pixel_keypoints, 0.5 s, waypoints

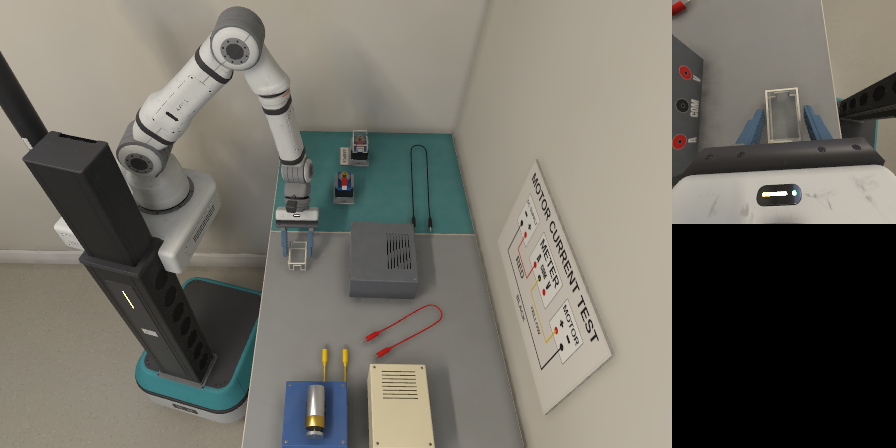R -105 76 1252, -2 97 24, -100 -2 0, 56. Base. Camera 1045, 1 -64 -77

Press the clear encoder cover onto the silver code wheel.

R461478500467541500455541500 B500500500
